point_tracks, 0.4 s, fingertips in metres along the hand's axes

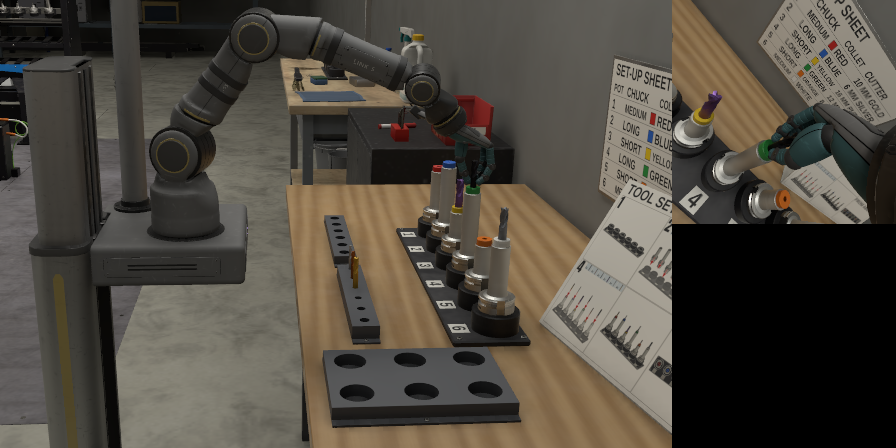R 265 -88 1573, 3 95 31, 98 -8 17, 8, tips 13 28 104, 21 48 105, 6 48 106. Base. Camera 616, 2 -95 -30
0: (474.1, 115.7, 1.536)
1: (465.6, 178.0, 1.571)
2: (479.3, 176.9, 1.576)
3 thumb: (0.013, 0.028, 0.104)
4 index: (0.021, 0.048, 0.105)
5 middle: (0.006, 0.048, 0.106)
base: (0.000, 0.000, 0.000)

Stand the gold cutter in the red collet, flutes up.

0: (474.2, 115.6, 1.536)
1: (461.5, 178.2, 1.570)
2: (483.5, 176.5, 1.577)
3 thumb: (0.013, 0.020, 0.104)
4 index: (0.020, 0.058, 0.105)
5 middle: (0.006, 0.058, 0.106)
